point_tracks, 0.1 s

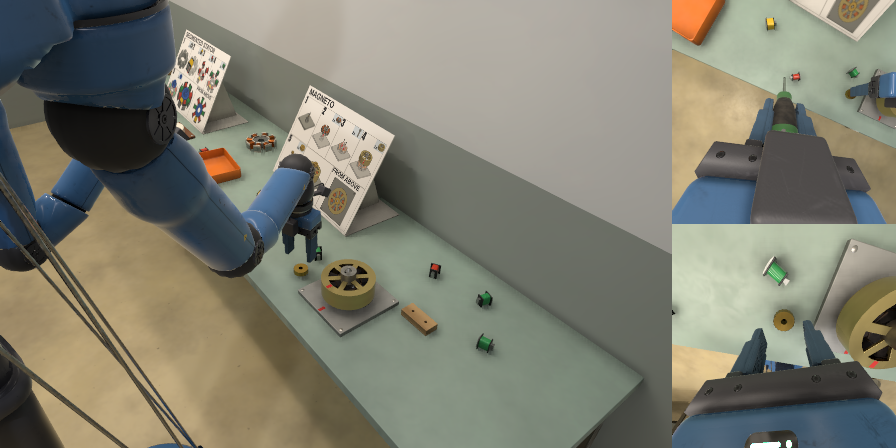R -86 66 1213, 0 81 59, 86 30 -41, 52. L -336 -125 1180, 33 46 83, 77 38 -52, 30. Base. Camera 836, 1 -81 -59
0: (297.3, 209.5, 1.142)
1: (287.1, 245.7, 1.227)
2: (312.1, 255.2, 1.198)
10: (160.5, 139.6, 1.081)
11: (198.7, 173.3, 1.167)
12: (185.5, 166.5, 1.193)
base: (0.000, 0.000, 0.000)

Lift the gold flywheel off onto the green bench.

0: (300.2, 194.1, 1.112)
1: (289.3, 231.9, 1.198)
2: (314.4, 242.2, 1.167)
10: (160.3, 139.4, 1.081)
11: (194.6, 171.1, 1.175)
12: (189.2, 168.3, 1.185)
